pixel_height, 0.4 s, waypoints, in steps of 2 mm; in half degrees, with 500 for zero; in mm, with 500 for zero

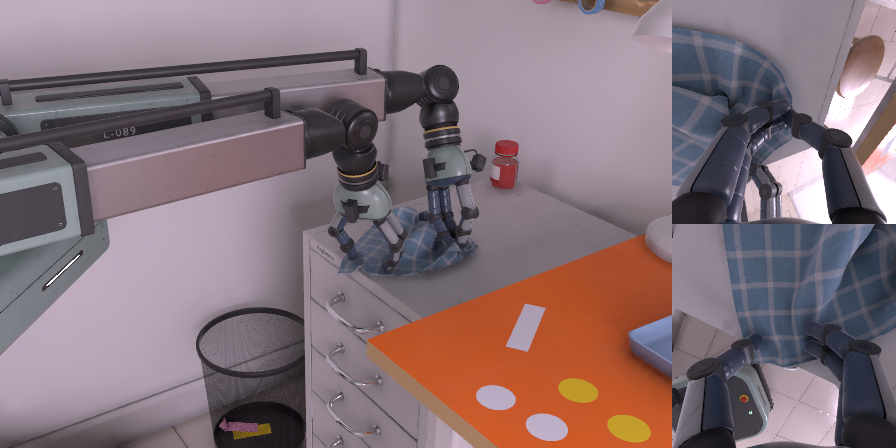R 57 593 1109, 14 97 20, 90 -4 -44, 45, tips 0 -32 146, 12 30 147, -12 31 146. L 197 567 1121, 16 89 -42, 51 -44 -74, 0, tips 0 5 145, 12 -2 146, -12 -4 147. Camera 1271, 0 44 90, 100 0 0

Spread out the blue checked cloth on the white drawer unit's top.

R369256338500500499488t500506500i500491499m500495500 L457237352t500477486i500517490m500519490
